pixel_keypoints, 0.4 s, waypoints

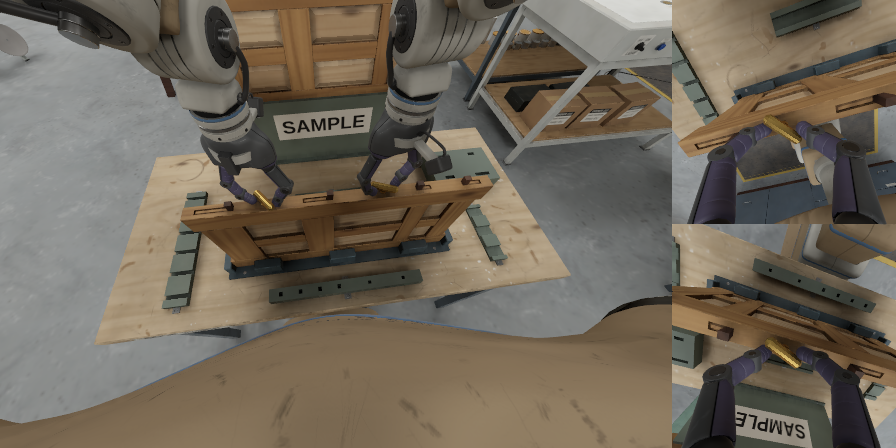R 88 -70 407, -1 48 88, -92 35 -20, 28, tips 0 -23 146, 0 22 147. L -127 -44 393, 0 49 87, 99 10 -5, 28, tips 0 22 146, 0 -22 147. Base. Camera 611, 0 -48 -88

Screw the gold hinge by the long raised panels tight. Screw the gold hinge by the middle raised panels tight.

R567350477561429487536445479t500499499i500501500 L398372472441457483411456478t500502500i500498500 B500500500
